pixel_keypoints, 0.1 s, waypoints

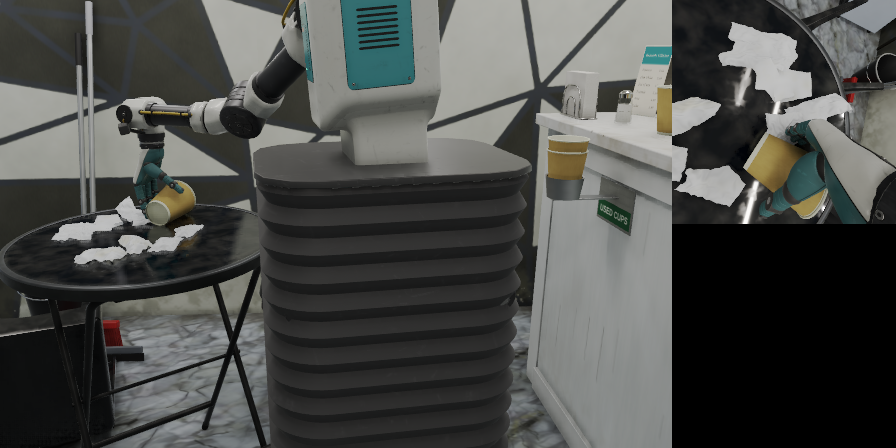R -426 -55 1486, 58 82 -1, -75 53 40, 96, tips 15 -10 124, 21 109 123, 4 105 125, -12 108 121, -28 103 103. Base. Camera 1119, -1 -96 -29

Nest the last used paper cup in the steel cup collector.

R305408506343451503317484505t501495498i500504498m499514497r499505498l500503499 B500500500
